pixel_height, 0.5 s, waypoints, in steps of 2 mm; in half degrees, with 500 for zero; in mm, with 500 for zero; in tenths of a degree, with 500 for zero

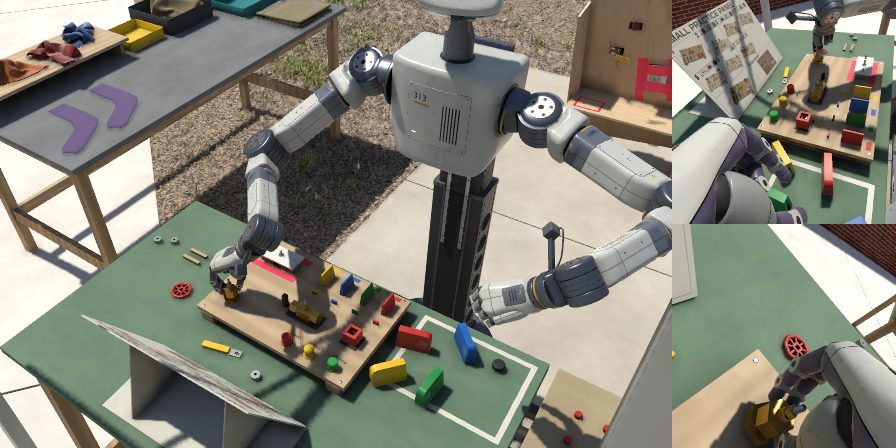R -292 1097 1038, 0 100 1, -96 -1 26, 17, tips 4 31 122, 25 64 125, 6 63 125, -10 42 56, -22 41 52. L 276 913 811, -5 87 49, 99 0 10, 14, tips 15 -26 125, 15 -67 126, 7 -43 74, -10 -40 66, -21 -39 59. Base. Camera 2013, -2 65 76, 100 3 0

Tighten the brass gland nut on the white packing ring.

R230288459500500499530t509485502i499513501m500516500r500499506l500498505 L487302550501502500499t500500500i500500500m499500500r500500500l500500500 B500500500
